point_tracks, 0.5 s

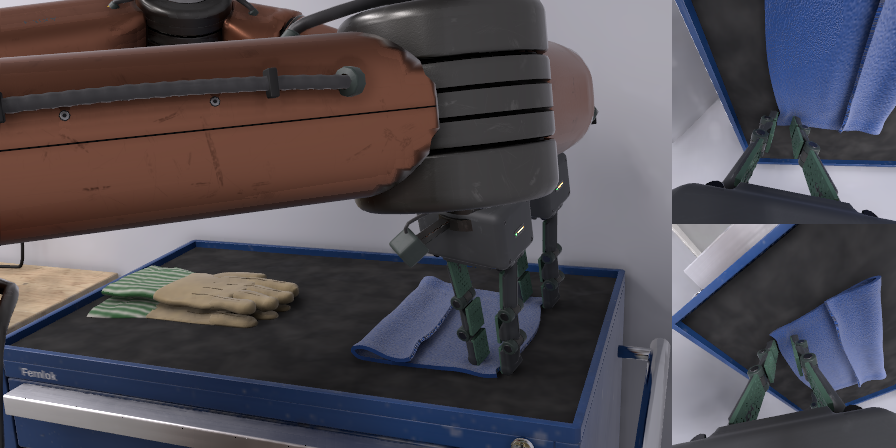R 163 128 890, 21 86 48, -76 -17 63, 25. L 248 78 1060, 23 84 49, -76 -16 63, 24. Camera 1345, -5 -97 -26
0: (477.6, 249.5, 0.833)
1: (511.6, 352.2, 0.876)
2: (473.3, 341.0, 0.904)
10: (523.4, 203.3, 1.001)
11: (519.0, 282.2, 1.074)
12: (551.7, 289.5, 1.047)

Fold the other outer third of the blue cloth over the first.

0: (466.2, 252.8, 0.844)
1: (492.6, 352.4, 0.891)
2: (470.9, 346.2, 0.908)
10: (512.1, 209.4, 1.006)
11: (514.9, 289.6, 1.072)
12: (534.2, 293.9, 1.055)
